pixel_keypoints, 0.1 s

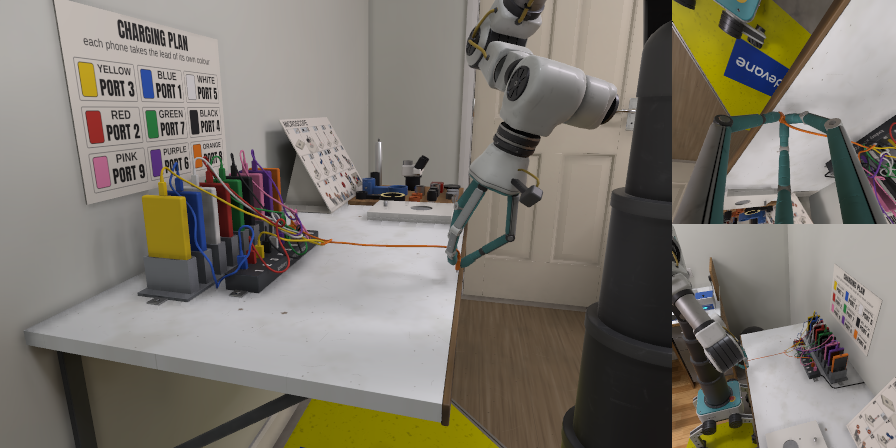R 202 58 739, -26 82 51, -92 -37 13, 2, tips 0 -13 198, 4 3 199, -4 3 198. Base. Camera 286, -2 -97 -25

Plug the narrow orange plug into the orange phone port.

R648459500626554499610544501t500515495i481489490m519489491 B500500500
